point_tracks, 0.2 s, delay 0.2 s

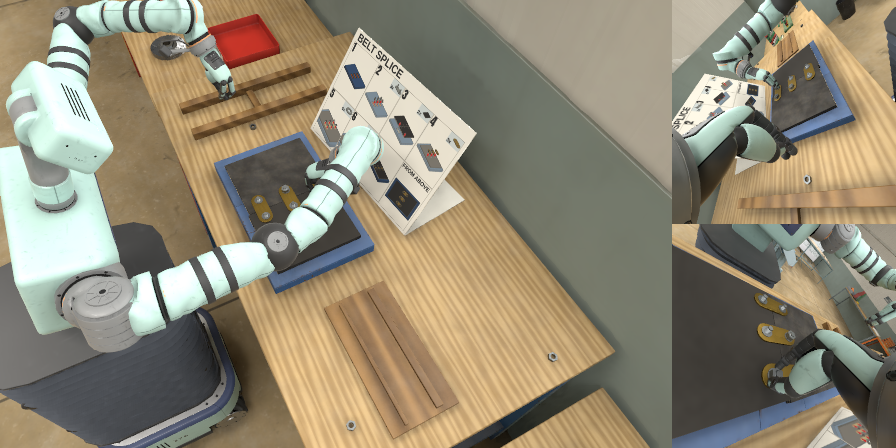R -40 -77 1226, 0 55 83, -96 -23 15, 5, tips 13 26 104, 14 50 106, 5 36 60. L -279 -315 1270, -2 55 83, -78 -53 34, 0, tips 11 -47 100, 16 -33 102, 4 -37 103. Base. Camera 1887, 0 -55 -83
0: (316.8, 157.9, 1.126)
1: (323.2, 192.1, 1.224)
2: (313.3, 189.8, 1.228)
3: (0.013, 0.026, 0.104)
4: (0.014, 0.050, 0.106)
5: (0.005, 0.036, 0.060)
10: (213.8, 56.1, 1.170)
11: (219.7, 94.2, 1.274)
12: (225.4, 97.8, 1.267)
13: (0.011, -0.047, 0.100)
14: (0.016, -0.033, 0.102)
15: (0.004, -0.037, 0.103)
base: (0.000, 0.000, 0.000)

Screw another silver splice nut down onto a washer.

0: (317.4, 158.2, 1.126)
1: (321.9, 193.6, 1.222)
2: (315.6, 189.3, 1.229)
3: (0.014, 0.039, 0.100)
4: (0.016, 0.035, 0.101)
5: (0.005, 0.036, 0.056)
10: (213.9, 56.2, 1.170)
11: (219.8, 94.3, 1.273)
12: (225.5, 97.9, 1.267)
13: (0.015, -0.050, 0.098)
14: (0.016, -0.031, 0.101)
15: (0.004, -0.037, 0.102)
